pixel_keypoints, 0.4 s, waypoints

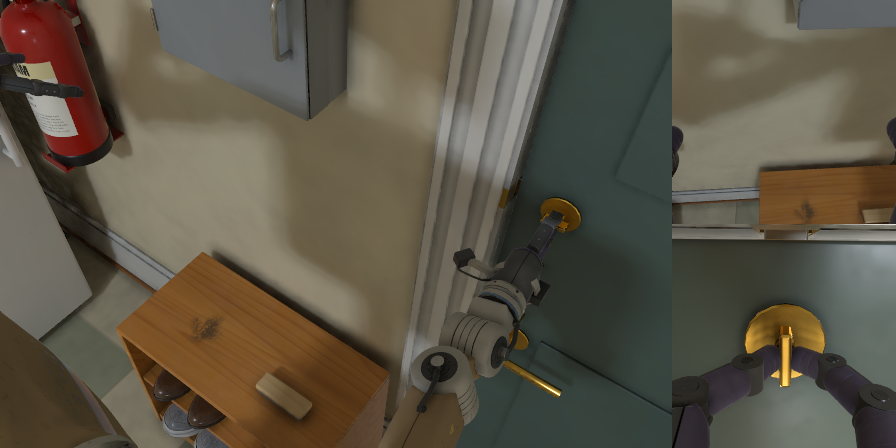R 306 4 915, 59 -61 53, 2 -65 -76, 1, tips 0 -8 145, 0 10 145. L -444 -227 982, 56 -17 81, 78 44 -44, 126, tips 0 75 146, 0 -74 147. Camera 1836, 0 -66 -75

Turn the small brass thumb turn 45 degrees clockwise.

R677585499710506498718499501t500522487i500467479 L135273500237301500182252500
